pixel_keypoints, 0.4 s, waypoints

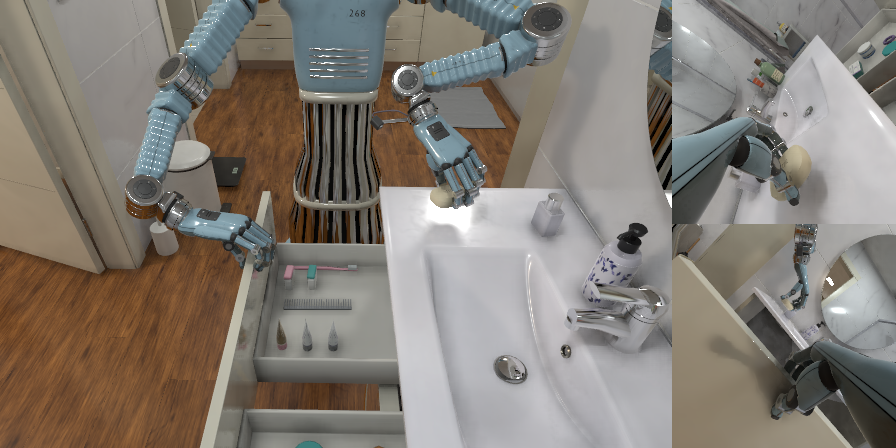R -177 77 907, 19 87 46, 98 -14 -14, 21, tips 16 70 127, 25 107 127, 6 108 127, -11 110 123, -28 113 106. L 243 -69 928, 23 68 70, -41 -59 70, 49, tips 16 -59 128, 25 -125 128, 6 -125 127, -11 -119 122, -28 -122 106. Camera 1404, 1 -77 -64

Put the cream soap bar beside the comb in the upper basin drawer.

R398478499409554498421552500t502515495i499490498m500493498r500496499l500498500 L546411434551468434563492441t502483498i499516498m500509499r500502500l500499500
